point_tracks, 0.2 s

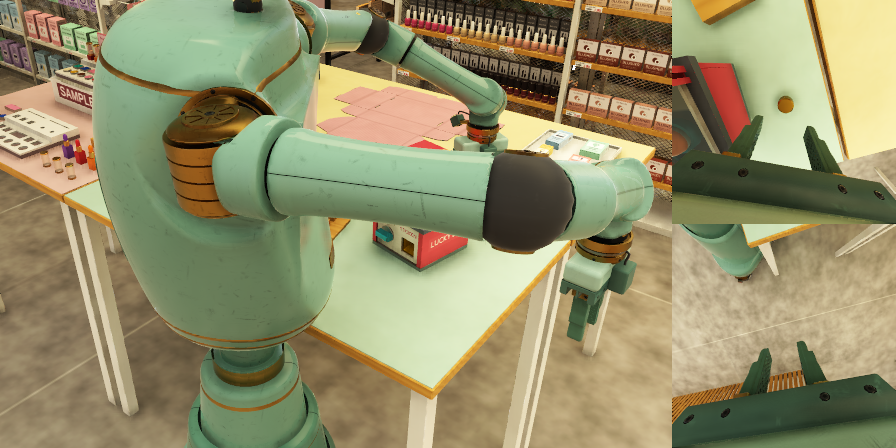R 345 138 944, 0 86 52, 65 -40 65, 37. L 318 -84 1535, 0 87 49, 96 -15 25, 57. Base. Camera 831, 0 -85 -52
0: (599.0, 249.7, 0.882)
1: (573.6, 331.8, 0.925)
2: (590.3, 311.9, 0.962)
10: (480.6, 136.7, 1.476)
11: (490.4, 183.7, 1.545)
12: (459.6, 188.3, 1.526)
base: (0.000, 0.000, 0.000)

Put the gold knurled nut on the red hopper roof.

0: (599.0, 249.8, 0.882)
1: (573.5, 331.8, 0.925)
2: (590.2, 311.9, 0.962)
10: (478.8, 150.6, 1.493)
11: (487.8, 195.4, 1.567)
12: (458.5, 201.3, 1.542)
